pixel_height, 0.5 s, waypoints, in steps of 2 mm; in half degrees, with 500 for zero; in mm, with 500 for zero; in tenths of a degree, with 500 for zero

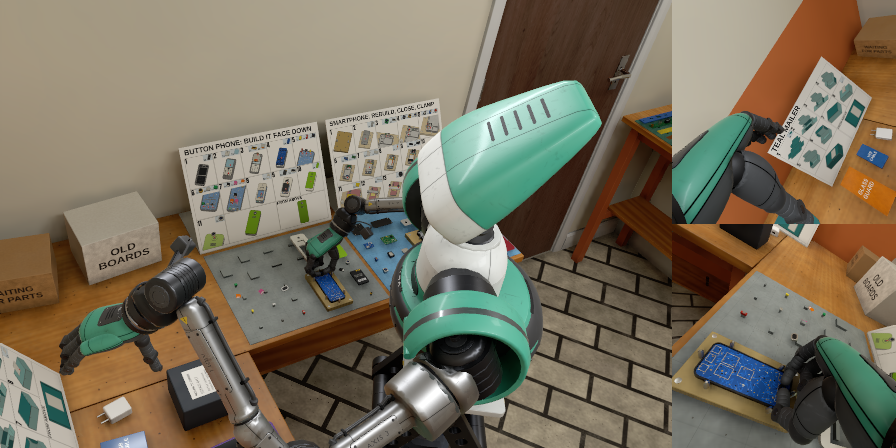R 90 1260 1262, 5 98 -17, -91 -2 -41, 0, tips 17 35 106, 19 55 108, 7 45 63, -10 42 56, -22 42 51. L -243 806 600, 0 100 0, 100 0 -9, 96, tips 15 12 123, 21 -106 124, 4 -106 125, -13 -107 122, -28 -104 102. Base. Camera 2098, 7 64 76, 99 -11 0

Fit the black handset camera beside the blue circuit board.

R319275419500500500506t500495500i500503500m500500500r500499500l501500500 L115359646 B500500500
